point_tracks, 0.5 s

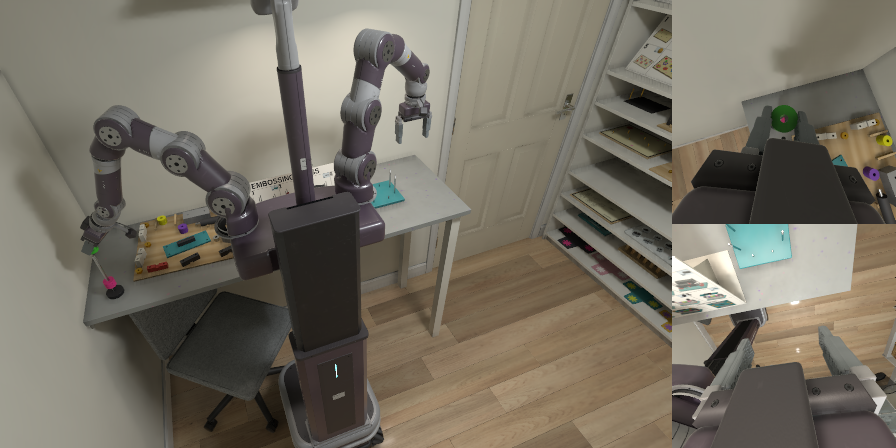R 269 -310 1436, 5 76 65, 94 -25 22, 94. L -787 70 1307, -60 56 57, 11 -65 75, 34. Base. Camera 1094, -5 -76 -65
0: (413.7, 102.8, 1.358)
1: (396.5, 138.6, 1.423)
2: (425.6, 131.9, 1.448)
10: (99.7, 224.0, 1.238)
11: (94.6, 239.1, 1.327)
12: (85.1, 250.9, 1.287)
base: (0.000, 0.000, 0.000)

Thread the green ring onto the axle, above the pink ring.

0: (413.6, 102.8, 1.358)
1: (396.5, 138.6, 1.423)
2: (425.5, 131.9, 1.449)
10: (98.1, 227.6, 1.250)
11: (90.1, 245.9, 1.326)
12: (86.6, 250.3, 1.311)
